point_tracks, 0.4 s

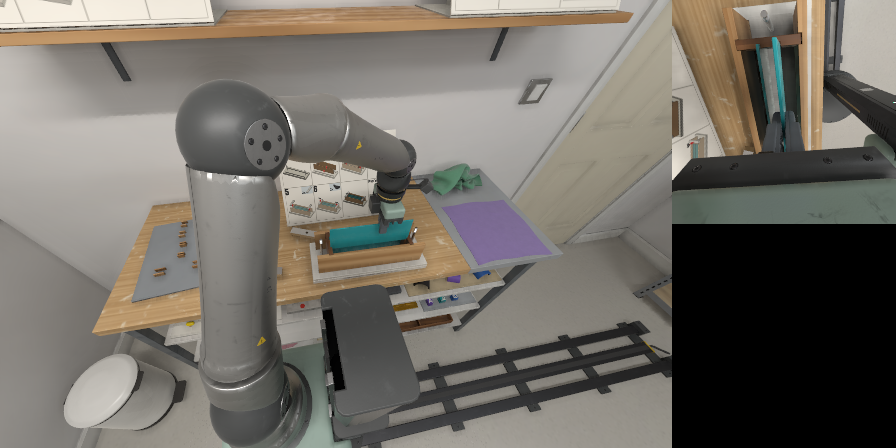R 130 11 674, 0 67 74, 16 73 -66, 4. Base. Head -100 48. Camera 1526, 0 -67 -74
0: (388.3, 194.5, 0.585)
1: (380.0, 223.7, 0.682)
2: (382.4, 230.0, 0.667)
base: (0.000, 0.000, 0.000)
head: (-1.745, 0.838)

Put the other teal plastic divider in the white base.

0: (388.1, 197.2, 0.591)
1: (380.0, 226.2, 0.687)
2: (382.0, 231.5, 0.674)
head: (-1.744, 0.838)
